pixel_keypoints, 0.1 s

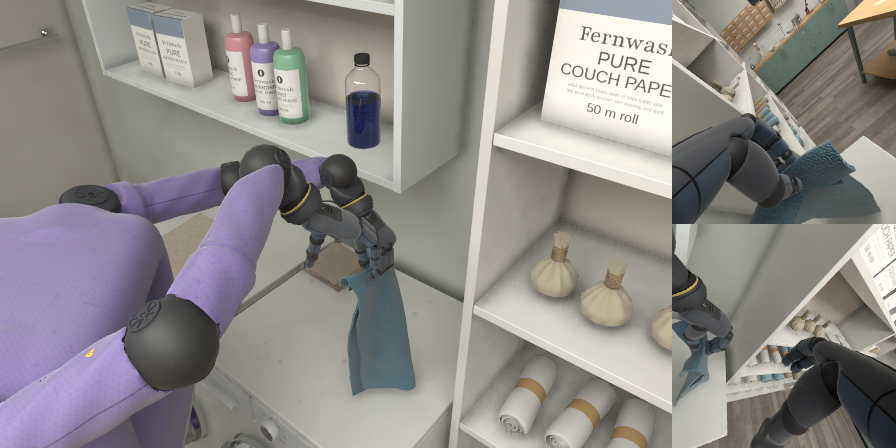R 9 55 891, 5 82 57, 100 -7 1, 83, tips 17 -11 104, 26 92 107, 7 92 107. L 75 91 1093, 5 83 55, -73 -34 59, 5, tips 16 -20 106, 26 -40 106, 7 -40 106. Camera 1062, -5 -82 -57

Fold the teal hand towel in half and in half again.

R501454500 L541474478538551478546557481t504464485i500521486m500512493
